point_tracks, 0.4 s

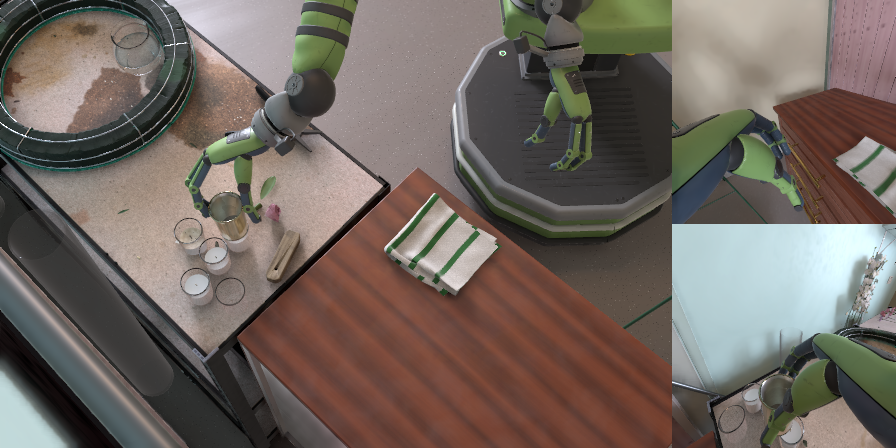R -178 -22 1371, -14 82 55, -99 -16 -2, 64, tips 15 -7 145, 23 72 144, 6 71 144. L 363 -126 1459, -23 73 64, -56 -64 53, 55, tips 15 -6 146, 23 -76 144, 6 -77 144. Camera 2131, -4 -45 -89
0: (231.5, 145.3, 1.305)
1: (251.3, 213.4, 1.372)
2: (200.7, 205.4, 1.370)
3: (0.015, -0.007, 0.145)
4: (0.023, 0.072, 0.144)
5: (0.006, 0.071, 0.144)
10: (571.6, 93.3, 1.382)
11: (528.6, 137.7, 1.479)
12: (558.3, 163.5, 1.439)
13: (0.015, -0.006, 0.146)
14: (0.023, -0.076, 0.144)
15: (0.006, -0.077, 0.144)

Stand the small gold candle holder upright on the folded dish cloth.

0: (296.3, 143.9, 1.311)
1: (319.5, 207.2, 1.380)
2: (277.7, 211.3, 1.370)
3: (0.016, 0.002, 0.147)
4: (0.022, 0.061, 0.141)
5: (0.006, 0.066, 0.143)
10: (571.6, 93.3, 1.382)
11: (528.5, 137.7, 1.479)
12: (558.3, 163.5, 1.439)
13: (0.015, -0.005, 0.146)
